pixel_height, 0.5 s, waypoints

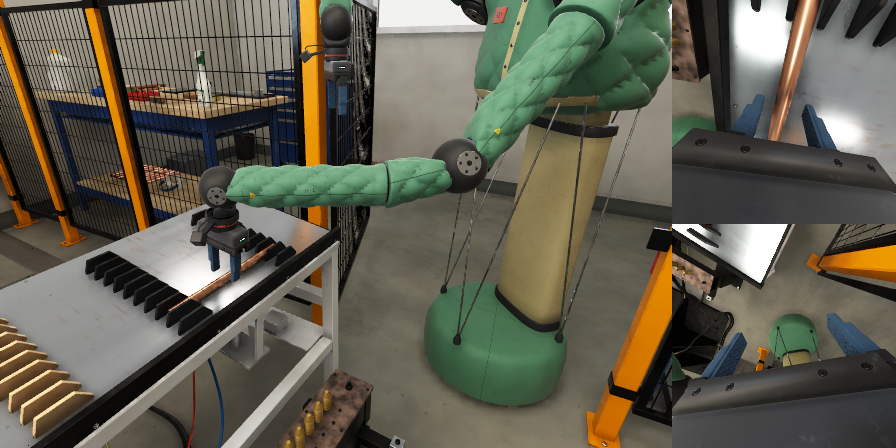R 2 160 1122, 0 100 0, -24 0 97, 110. L -258 471 756, -10 99 7, -85 -12 51, 52. Camera 753, 0 42 91, 100 1 0

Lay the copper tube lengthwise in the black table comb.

R336106593 L230243354501500500540
